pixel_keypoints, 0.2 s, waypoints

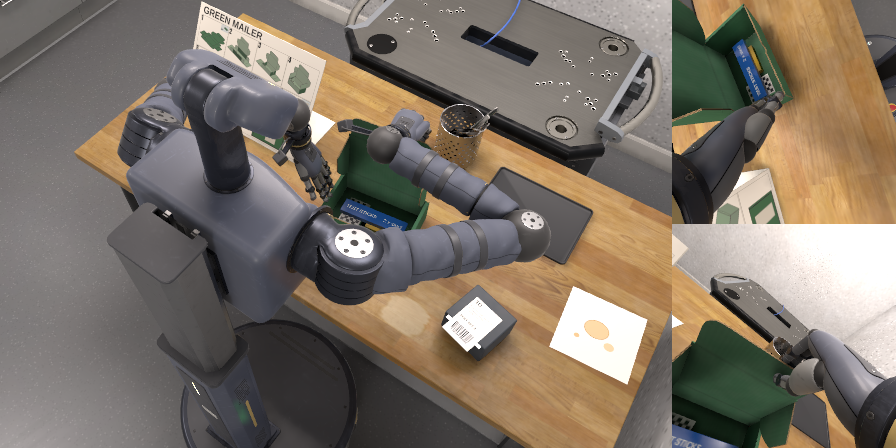R 155 -193 1384, 14 30 94, 43 -88 21, 2, tips 15 35 125, 21 53 126, 4 52 126, -12 55 122, -28 57 109. L -112 -112 1502, -51 33 79, -81 -50 -32, 29, tips 55 -104 74, 27 -144 97, 4 -152 104, -18 -145 98, -40 -123 86. Base. Camera 2063, 0 -55 -83

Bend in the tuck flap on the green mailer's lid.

R561346498563383499566374498t501505498i500497498m500499499r500492500l500492500 L478405504447427503460440502t500500500i500500500m501499497r500500499l500500500 B500500500
